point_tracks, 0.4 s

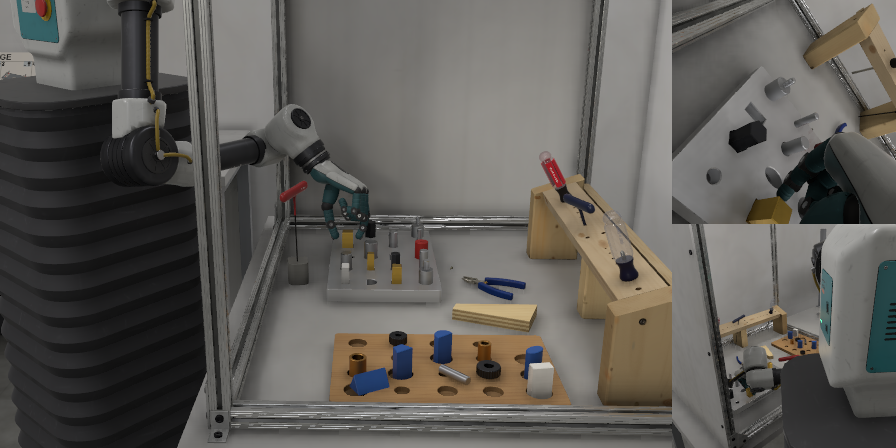R 21 15 1473, 1 100 5, 100 0 -3, 17, tips 15 25 124, 15 69 126, 7 43 73, -10 41 65, -21 39 59. Base. Camera 1315, -1 -95 -32
0: (345.9, 167.5, 1.467)
1: (336.6, 231.2, 1.474)
2: (356.0, 231.1, 1.473)
3: (0.015, 0.025, 0.124)
4: (0.015, 0.069, 0.126)
5: (0.007, 0.043, 0.073)
6: (-0.010, 0.041, 0.065)
7: (-0.021, 0.039, 0.059)
base: (0.000, 0.000, 0.000)

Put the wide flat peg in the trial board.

0: (347.4, 153.2, 1.458)
1: (337.1, 217.4, 1.465)
2: (358.8, 217.3, 1.465)
3: (0.015, 0.022, 0.124)
4: (0.015, 0.072, 0.126)
5: (0.007, 0.044, 0.073)
6: (-0.010, 0.040, 0.066)
7: (-0.021, 0.039, 0.060)
